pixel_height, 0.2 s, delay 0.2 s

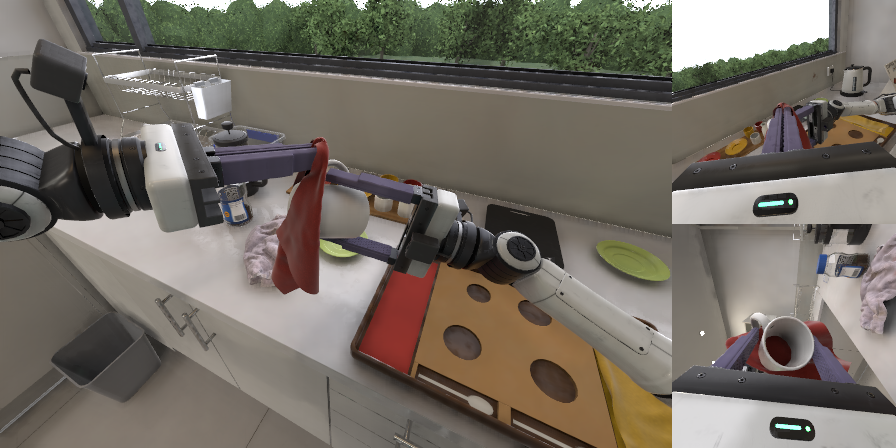R -9 230 325, -95 -14 27, -16 99 -4, 92. L -28 136 298, 85 13 51, 51 4 -86, 2. Base. Head -3 39. Camera 468, 0 63 78, 100 0 0

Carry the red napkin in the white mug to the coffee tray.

R329205239500500500500 L311156331500500500498 B500500500
